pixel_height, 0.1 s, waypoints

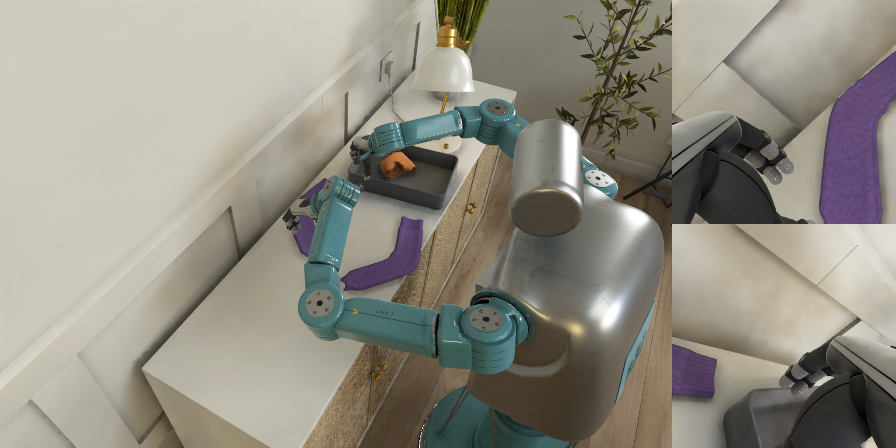R 71 960 1167, -4 99 11, -36 -12 92, 75, tips 16 4 126, 21 93 127, 4 95 126. L -77 976 921, -1 100 1, 87 2 -50, 47, tips 15 -16 124, 21 -78 125, 4 -78 125. Base. Camera 1063, 0 72 70, 100 0 0

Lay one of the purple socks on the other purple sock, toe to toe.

R351166096496475499498t499500499i500498499m500494500 L309228083500484500499t500500500i500500500m500500500 B500500500
